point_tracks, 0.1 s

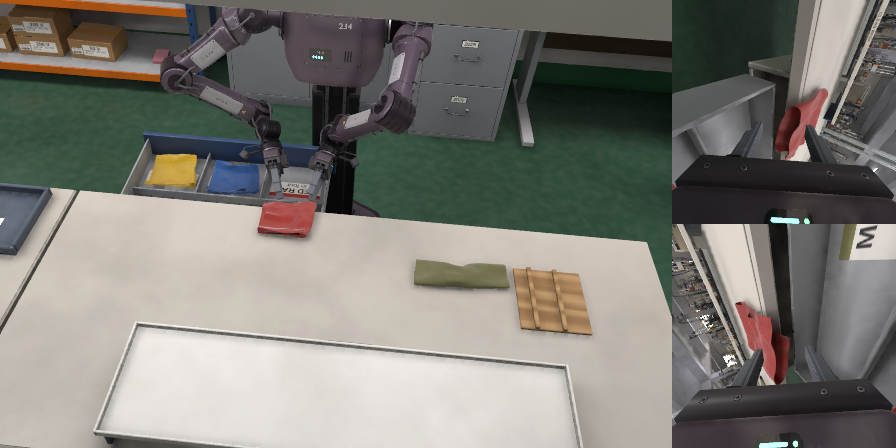R -176 -98 1929, 19 95 -24, 2 24 97, 59. L -74 -91 1923, -36 91 -22, -2 -24 -97, 60. Base. Camera 2130, 3 -69 -72
0: (271.4, 154.8, 1.958)
1: (276.3, 187.1, 1.891)
2: (279.1, 194.7, 1.968)
10: (325.2, 158.3, 1.949)
11: (310.1, 189.2, 1.884)
12: (311.6, 196.8, 1.962)
base: (0.000, 0.000, 0.000)

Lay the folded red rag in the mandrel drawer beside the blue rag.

0: (272.6, 158.2, 1.951)
1: (277.2, 189.8, 1.873)
2: (280.7, 199.2, 1.971)
10: (323.6, 162.1, 1.943)
11: (308.1, 192.1, 1.868)
12: (310.2, 201.5, 1.965)
